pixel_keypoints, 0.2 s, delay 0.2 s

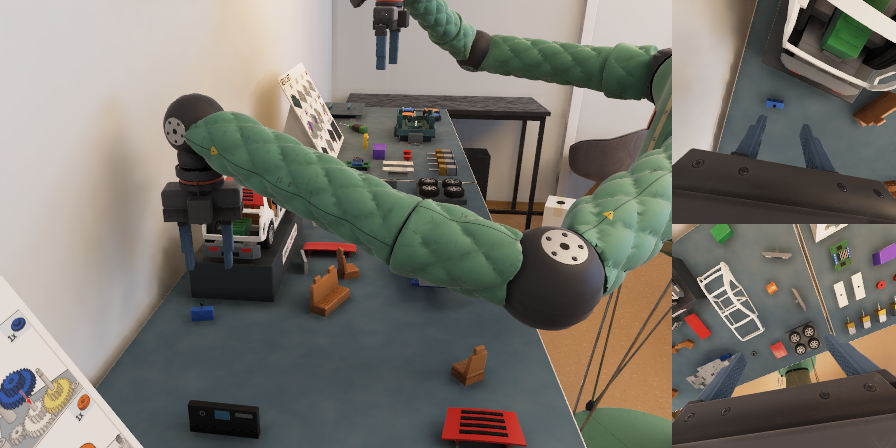R 120 -381 1334, 0 93 38, 32 -36 88, 110. L -194 55 873, 0 92 38, 100 -3 7, 47. Camera 1336, 1 -93 -38

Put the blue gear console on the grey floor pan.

R552175500543261500556253500 L357474516387580517340584512
